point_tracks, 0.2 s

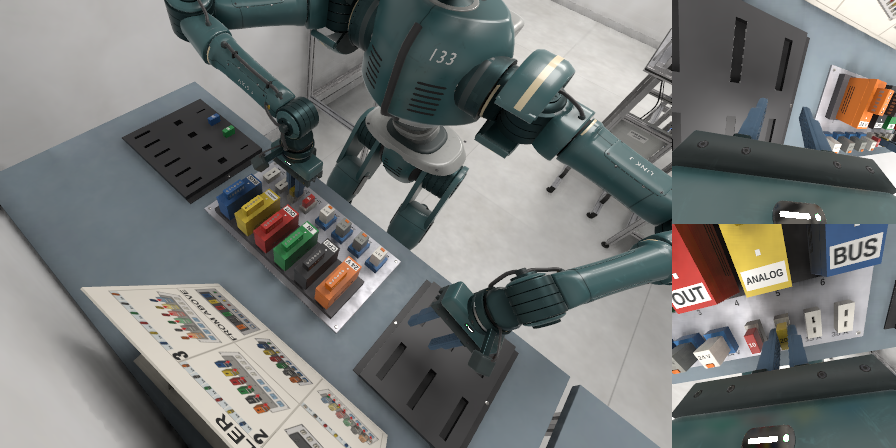R -94 -82 808, -12 54 84, -74 -61 29, 12. L 161 193 620, -52 44 73, -66 -75 -1, 46. Base. Camera 668, 11 -53 -84
0: (295.8, 151.5, 0.707)
1: (299.6, 191.9, 0.803)
2: (289.9, 183.9, 0.812)
10: (479.9, 314.3, 0.532)
11: (412.7, 316.9, 0.620)
12: (436.6, 344.4, 0.621)
base: (0.000, 0.000, 0.000)

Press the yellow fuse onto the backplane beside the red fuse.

0: (295.6, 154.0, 0.713)
1: (297.7, 192.3, 0.811)
2: (291.7, 187.3, 0.817)
10: (479.6, 314.8, 0.532)
11: (412.5, 317.2, 0.620)
12: (436.4, 344.8, 0.621)
